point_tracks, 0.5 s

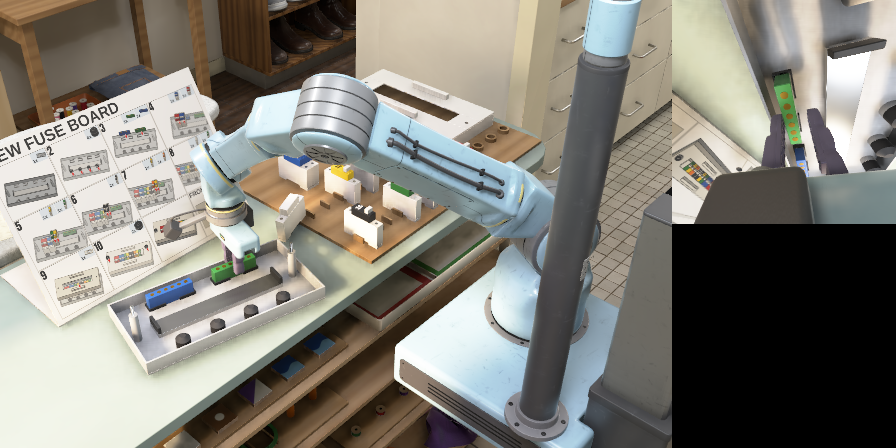R -181 58 1461, 1 81 59, 55 49 -68, 24. Base. Camera 948, -1 -81 -59
0: (223.7, 199.3, 1.390)
1: (223.9, 250.1, 1.476)
2: (235.7, 263.3, 1.446)
base: (0.000, 0.000, 0.000)

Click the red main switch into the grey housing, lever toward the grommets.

0: (228.5, 164.3, 1.362)
1: (227.9, 218.2, 1.448)
2: (240.3, 230.9, 1.418)
